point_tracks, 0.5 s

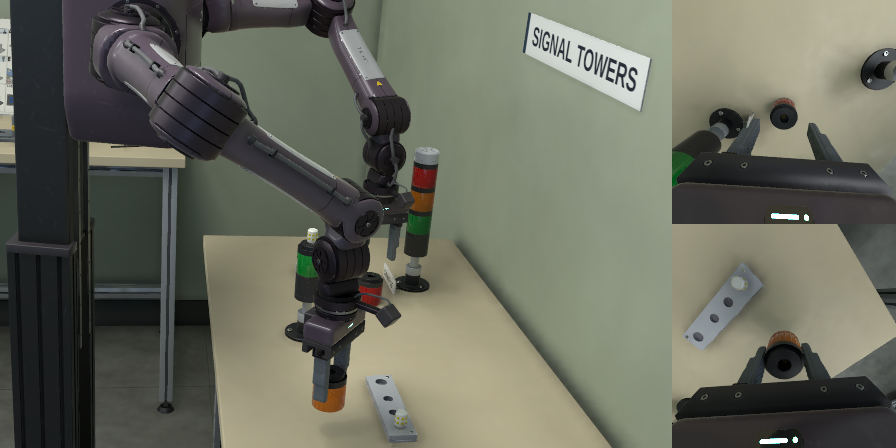R -9 241 1379, -8 94 34, -47 27 -84, 49. L 76 62 1827, -8 94 34, -90 8 -42, 68. Base. Camera 1538, 8 -94 -34
0: (335.3, 311.6, 1.338)
1: (339.8, 374.4, 1.408)
2: (318.0, 393.6, 1.350)
10: (378.8, 197.2, 1.787)
11: (353.2, 256.4, 1.808)
12: (392.4, 252.5, 1.846)
base: (0.000, 0.000, 0.000)

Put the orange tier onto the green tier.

0: (331.8, 229.6, 1.404)
1: (320.2, 292.9, 1.471)
2: (331.7, 309.0, 1.419)
10: (378.8, 197.2, 1.787)
11: (353.2, 256.4, 1.809)
12: (392.4, 252.4, 1.846)
